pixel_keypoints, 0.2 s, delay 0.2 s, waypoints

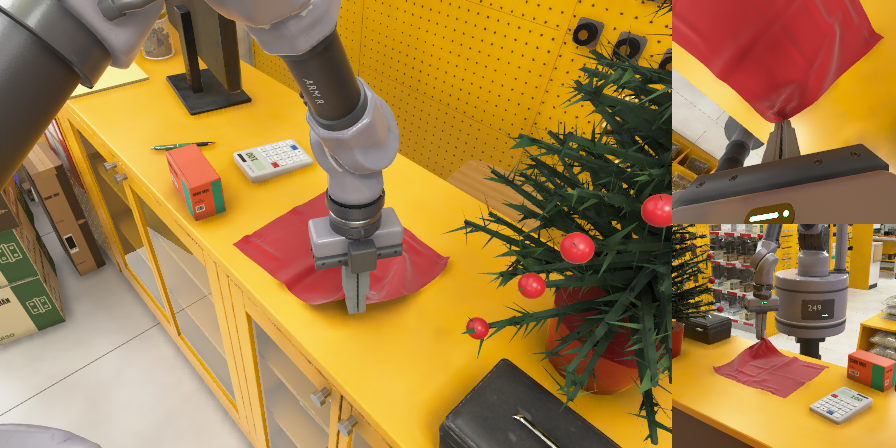R 28 110 669, 3 78 63, 98 -15 14, 1. Camera 1580, 4 -74 -68

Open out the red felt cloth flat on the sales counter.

R437426553464537522473527527
